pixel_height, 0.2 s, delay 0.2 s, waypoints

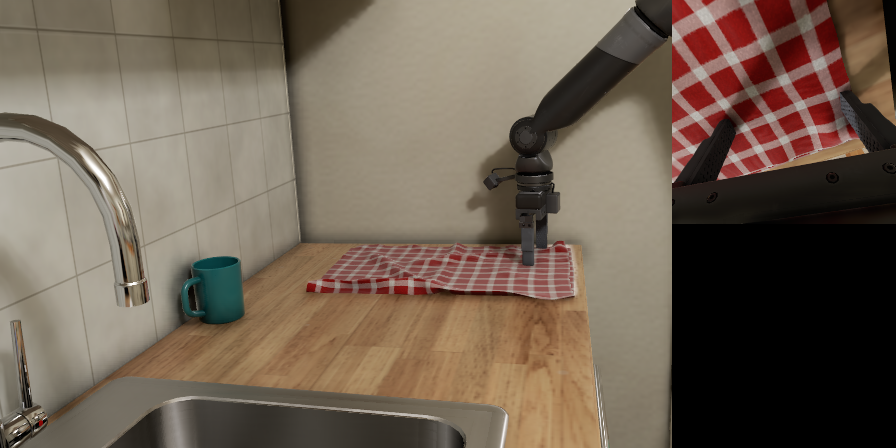R 359 354 1278, 1 100 2, 47 -2 88, 110. Camera 369, -2 21 98, 100 7 0

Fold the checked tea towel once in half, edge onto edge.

R532239035504513502490
